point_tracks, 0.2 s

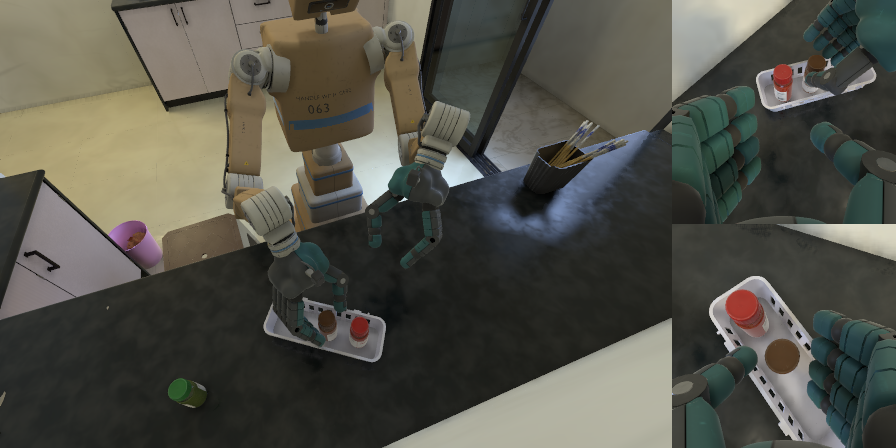R -28 199 671, 38 84 39, -78 51 -35, 56, tips 0 -43 180, 43 40 183, 14 40 183, -14 40 183, -43 40 183. L 126 46 659, -34 92 20, -86 -39 32, 56, tips 0 43 180, 43 -40 183, 14 -40 183, -14 -40 183, -43 -40 183. Camera 1615, -3 -60 -80
0: (298.9, 270.9, 0.624)
1: (335.7, 303.0, 0.684)
2: (307.9, 324.6, 0.657)
3: (0.000, -0.043, 0.180)
4: (0.043, 0.040, 0.183)
5: (0.014, 0.040, 0.183)
6: (-0.014, 0.040, 0.183)
7: (-0.043, 0.040, 0.183)
10: (415.4, 192.3, 0.635)
11: (377.5, 237.4, 0.671)
12: (410.3, 252.0, 0.647)
13: (0.000, 0.043, 0.180)
14: (0.043, -0.040, 0.183)
15: (0.014, -0.040, 0.183)
16: (-0.014, -0.040, 0.183)
17: (-0.043, -0.040, 0.183)

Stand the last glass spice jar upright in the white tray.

0: (292.4, 262.2, 0.599)
1: (331.3, 296.2, 0.659)
2: (301.9, 318.6, 0.632)
3: (0.000, -0.043, 0.181)
4: (0.043, 0.039, 0.183)
7: (-0.043, 0.039, 0.183)
10: (415.4, 192.2, 0.635)
11: (377.4, 237.3, 0.671)
12: (410.5, 252.0, 0.646)
14: (0.043, -0.039, 0.183)
15: (0.014, -0.039, 0.183)
17: (-0.043, -0.039, 0.183)
